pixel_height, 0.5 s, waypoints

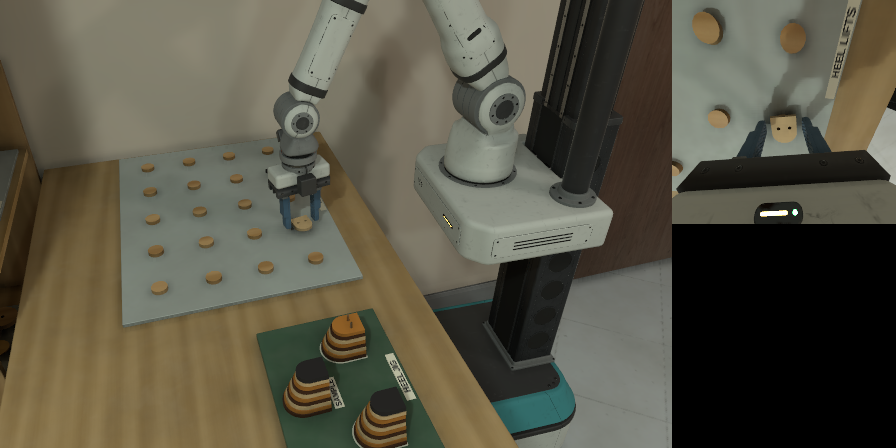R -71 679 976, 0 100 0, 88 0 47, 50. Base. Camera 709, 0 58 81, 100 0 0

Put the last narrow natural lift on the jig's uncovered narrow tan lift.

R300216030500500500475 B500500500
